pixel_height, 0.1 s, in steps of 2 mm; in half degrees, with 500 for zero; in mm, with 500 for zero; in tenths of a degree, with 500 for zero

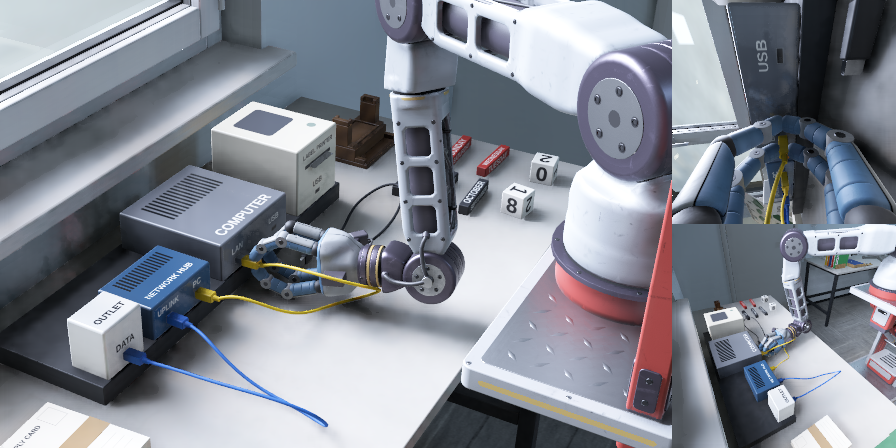R -84 870 1364, -96 11 27, 10 99 -5, 0, tips 18 -6 142, 18 4 141, -18 10 144, -18 -11 144. Base. Camera 1661, 1 51 86, 100 -2 0

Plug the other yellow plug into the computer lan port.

R262256396500500500500t500523484i500469476m500460469r500542469 B500500500
